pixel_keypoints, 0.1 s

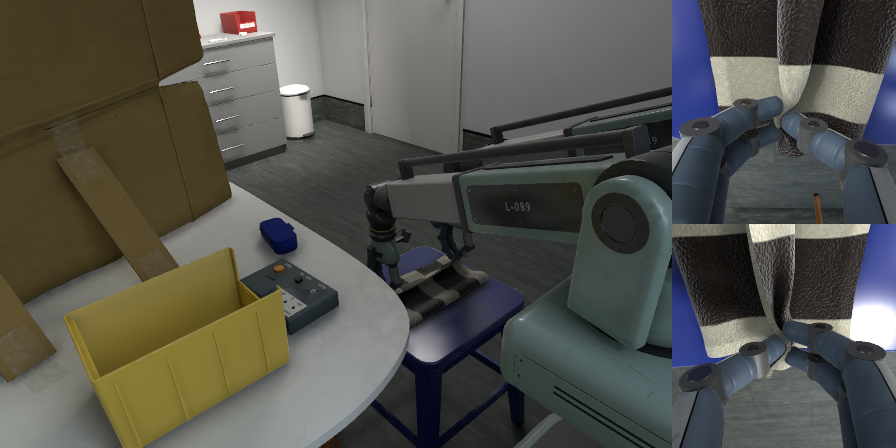R 312 77 1272, 8 88 47, -58 -35 74, 0, tips 0 -8 143, 12 7 145, -12 7 145. L 117 156 1160, 8 88 47, 58 34 -74, 0, tips 0 7 143, 12 -9 146, -12 -8 146. Camera 1210, -8 -88 -48

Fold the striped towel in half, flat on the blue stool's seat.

R615494519616555519611550518t500508496i500493497m500495498 L542544520547609520541603520t500492496i500507497m500507497
